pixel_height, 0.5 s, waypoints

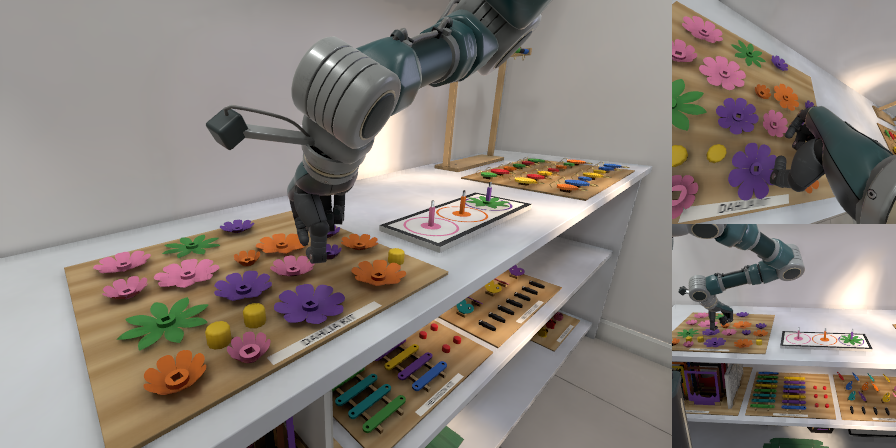R -37 194 413, 0 100 0, -29 0 96, 18, tips 17 24 106, 17 70 107, 6 44 74, -10 40 66, -21 39 60. Base. Camera 261, -1 35 94, 100 2 0

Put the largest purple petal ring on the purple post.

R307271059500502499501t500500500i500500500m500500500r500500500l500500500 B500500500
